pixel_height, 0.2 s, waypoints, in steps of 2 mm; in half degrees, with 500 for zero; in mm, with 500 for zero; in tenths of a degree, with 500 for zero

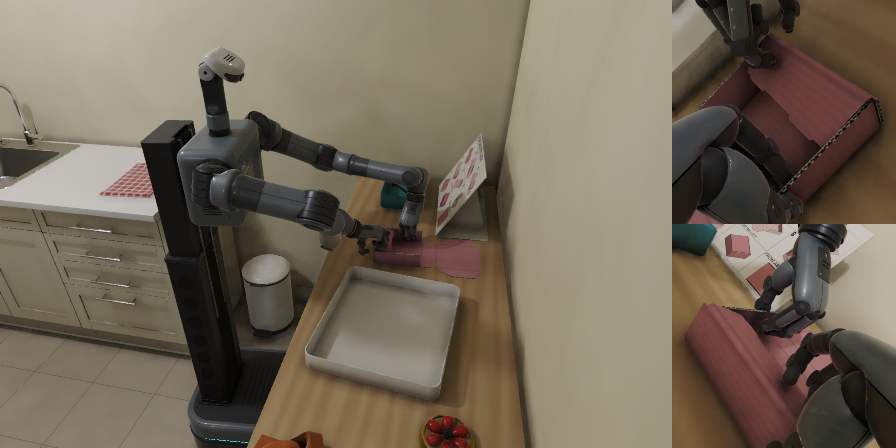R 118 954 1363, 24 97 9, 92 -25 31, 31, tips 18 14 109, 27 79 109, 6 44 75, -13 40 67. L 239 965 1471, 9 97 23, 34 -24 91, 0, tips 17 -36 123, 24 -51 123, 6 -49 123, -12 -46 119. Base. Camera 1851, -1 53 85, 100 3 0

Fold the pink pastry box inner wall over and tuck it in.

R375247445499523502498t500502499i500499500m500500500r500500499 L406235438500501501500t504469485i499514493m500506497r501501499 B500500500
